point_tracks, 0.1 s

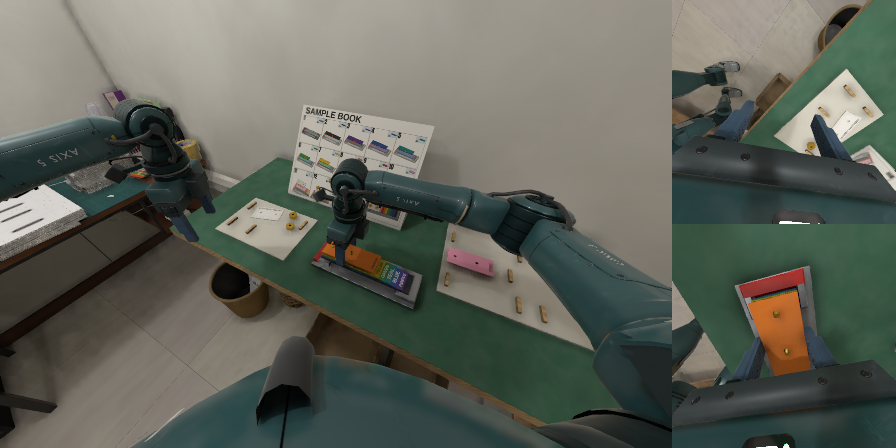R 26 69 561, 0 73 68, 47 -60 64, 54. L -297 -5 492, 0 73 69, -1 -69 73, 80. Base. Camera 1365, 0 -73 -68
0: (347.2, 214.1, 0.479)
1: (338.7, 260.9, 0.537)
2: (351.7, 240.7, 0.585)
10: (172.7, 172.5, 0.410)
11: (209.1, 206.2, 0.529)
12: (189.6, 237.3, 0.456)
base: (0.000, 0.000, 0.000)

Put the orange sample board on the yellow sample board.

0: (347.2, 214.1, 0.479)
1: (337.5, 262.6, 0.533)
2: (352.7, 239.2, 0.589)
